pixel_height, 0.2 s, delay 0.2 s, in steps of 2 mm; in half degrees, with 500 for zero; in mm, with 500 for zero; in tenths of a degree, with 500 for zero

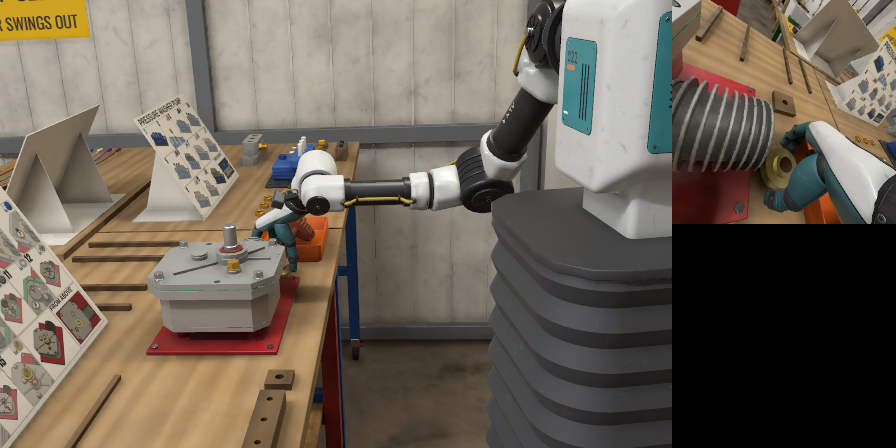R -148 541 1349, 0 100 0, -85 0 53, 70, tips 15 4 125, 24 89 125, 6 89 125, -10 40 66, -21 39 59. Base. Camera 1442, -1 32 95, 100 4 0

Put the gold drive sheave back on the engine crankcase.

R275261451500500500489t500504500i500494500m500494500r500500500l500500500 B500500500
